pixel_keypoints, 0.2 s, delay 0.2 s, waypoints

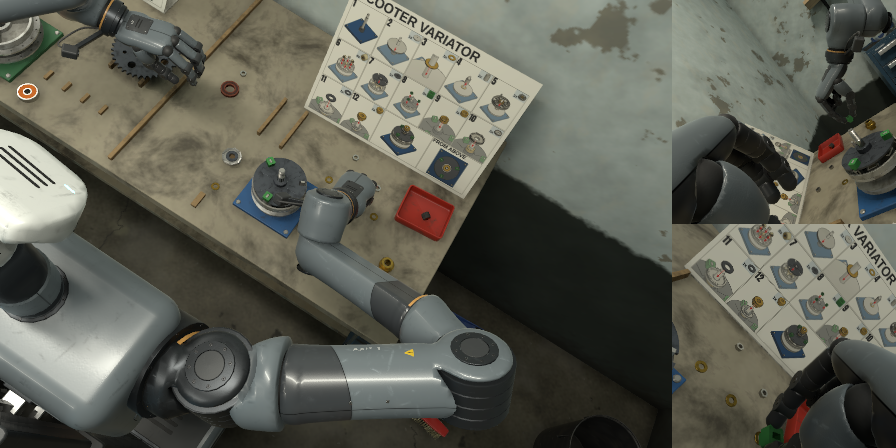R 26 -34 1106, 4 38 92, 49 -81 32, 3, tips 16 31 123, 24 57 125, 6 45 64, -13 42 56. L -289 -278 1072, 37 48 80, -89 -5 44, 31, tips 17 -23 123, 26 -70 124, 6 -71 125, -15 -71 121. Base. Camera 1106, 17 -38 -91

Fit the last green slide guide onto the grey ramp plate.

R502413490501463491506452490t502508498i499492498m500500500r500500500 L306208500338280499357278501t500500500i500501500m500500500r500500500 B500500500
